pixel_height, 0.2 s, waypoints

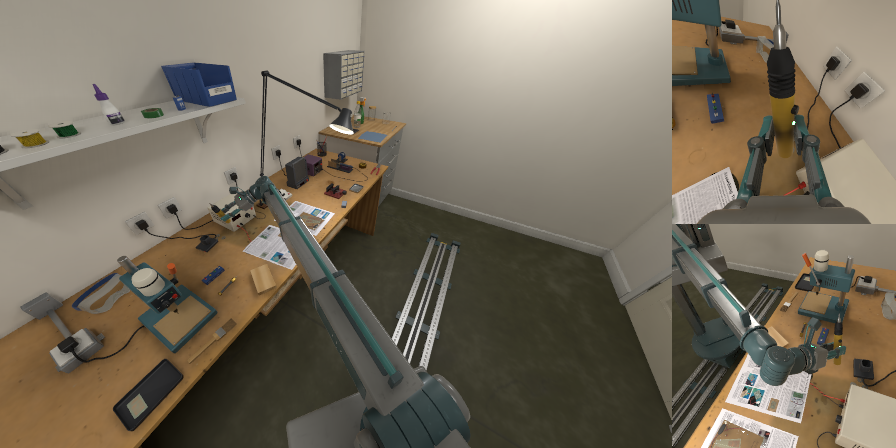R -504 630 786, -82 42 -39, -54 -34 77, 24. Base. Camera 816, 0 66 76, 100 0 0

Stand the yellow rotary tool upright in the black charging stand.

R213213187473527507476 B500500500
